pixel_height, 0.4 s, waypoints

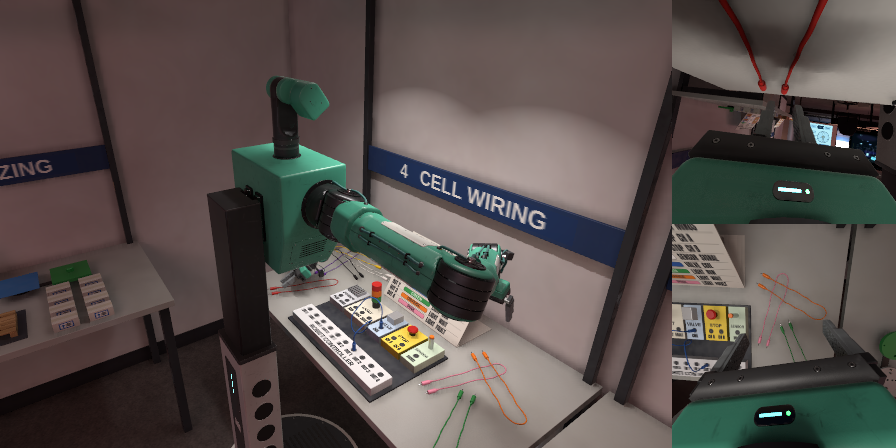R 428 751 1061, 24 94 25, 72 0 -69, 110. L -231 1037 1658, -79 57 -21, 26 0 -96, 27. Base. Camera 1089, 0 42 91, 100 1 0

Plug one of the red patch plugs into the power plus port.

R487307338 L277287030500496500500 B500500500
